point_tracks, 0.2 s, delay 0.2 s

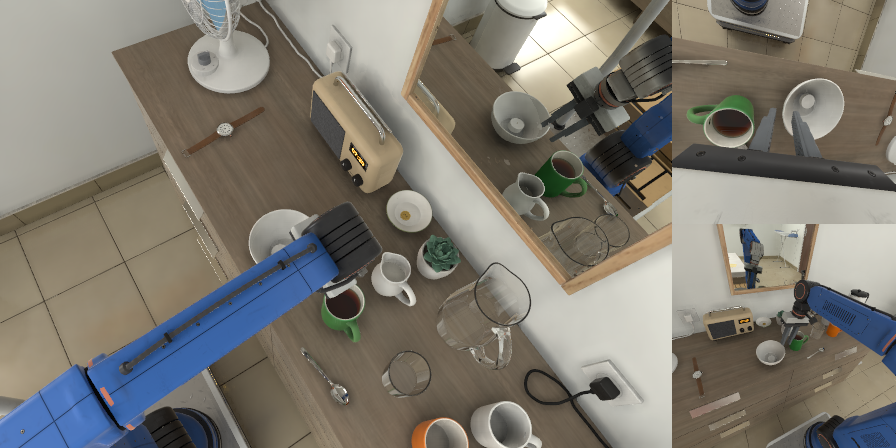R -55 85 894, -23 22 95, -50 -86 8, 30. Camera 952, 10 -42 -90
0: (318.7, 258.0, 0.780)
1: (312.9, 278.5, 0.892)
2: (300.0, 256.1, 0.896)

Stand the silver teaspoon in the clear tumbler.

0: (314.6, 256.9, 0.774)
1: (310.4, 280.4, 0.883)
2: (294.6, 259.6, 0.887)
